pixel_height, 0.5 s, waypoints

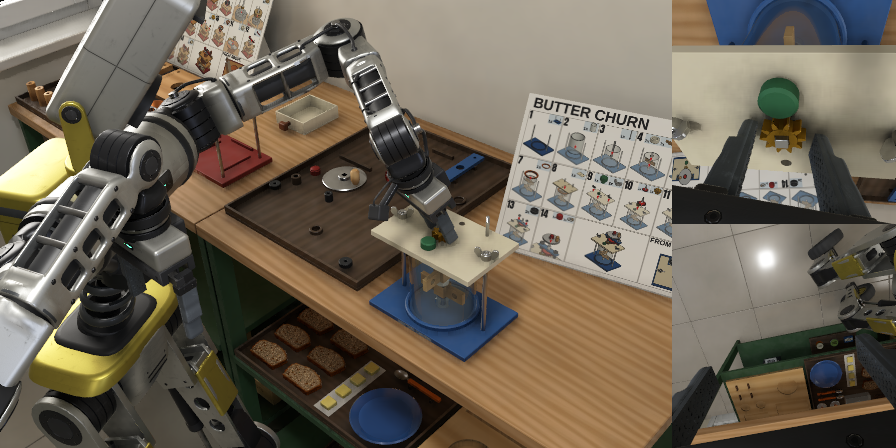R -259 638 747, 0 100 0, -71 0 70, 110. L 117 785 1076, 35 92 17, -48 2 88, 43. Base. Camera 970, -4 58 81, 100 7 0

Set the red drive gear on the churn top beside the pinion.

R163304331 L431191233500500500502 B500500500
